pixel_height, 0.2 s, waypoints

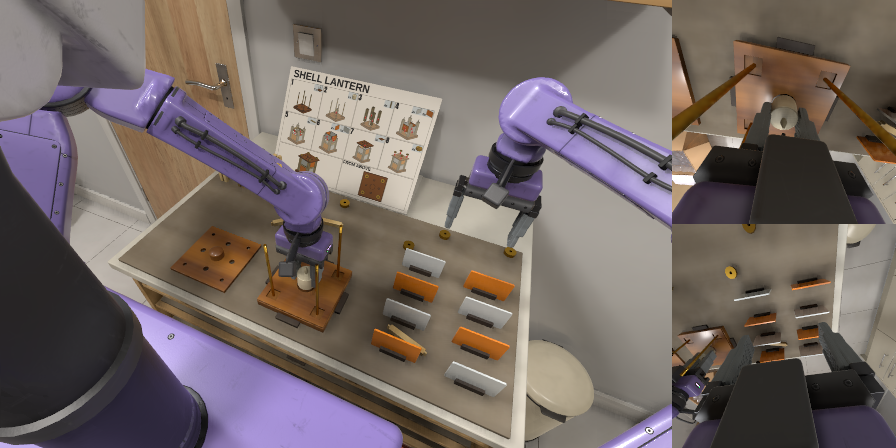R 264 409 404, 0 100 0, 92 0 -40, 94. L -41 562 408, 0 100 0, 91 0 -41, 36. Base. Camera 626, 2 71 70, 100 -3 0

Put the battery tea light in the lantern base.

R480227217 L305276058500500500490 B500500500
